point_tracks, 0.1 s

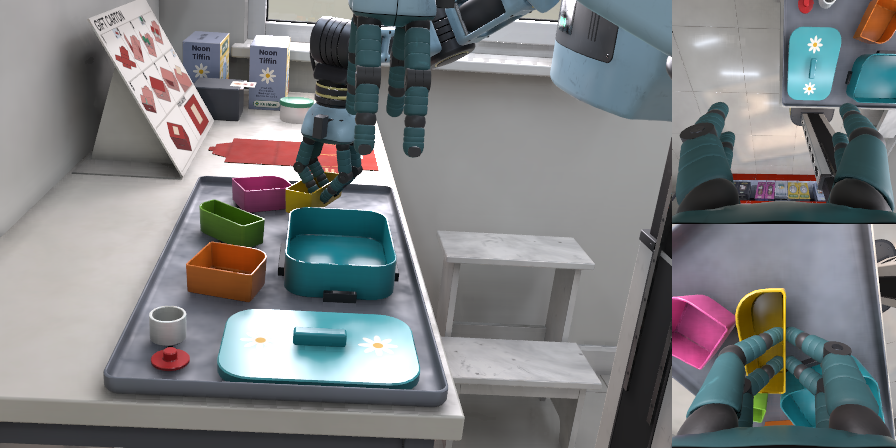R -15 -52 1158, -10 92 37, 91 24 -35, 0, tips 19 -6 130, 19 7 131, -19 7 131, -19 -7 130. L 38 -88 634, -6 93 36, -4 -36 93, 112, tips 19 66 131, 19 -66 131, -19 -66 131, -19 66 131. Base. Camera 422, 6 -93 -36
0: (332.7, 111.5, 1.114)
1: (319.1, 187.5, 1.162)
2: (331.0, 190.4, 1.155)
3: (0.019, -0.006, 0.130)
4: (0.019, 0.007, 0.131)
5: (-0.019, 0.007, 0.131)
6: (-0.019, -0.007, 0.130)
10: (393.5, -35.0, 0.591)
11: (374.0, 100.5, 0.695)
12: (388.6, 137.5, 0.573)
13: (0.019, 0.066, 0.131)
14: (0.019, -0.066, 0.131)
15: (-0.019, -0.066, 0.131)
16: (-0.019, 0.066, 0.131)
base: (0.000, 0.000, 0.000)

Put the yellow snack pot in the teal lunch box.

0: (333.5, 98.2, 1.107)
1: (319.9, 175.2, 1.154)
2: (331.9, 178.0, 1.148)
3: (0.019, 0.007, 0.123)
4: (0.019, -0.015, 0.118)
5: (-0.019, -0.015, 0.118)
6: (-0.019, 0.015, 0.118)
10: (393.4, -34.9, 0.591)
11: (373.7, 100.5, 0.695)
12: (388.3, 137.5, 0.573)
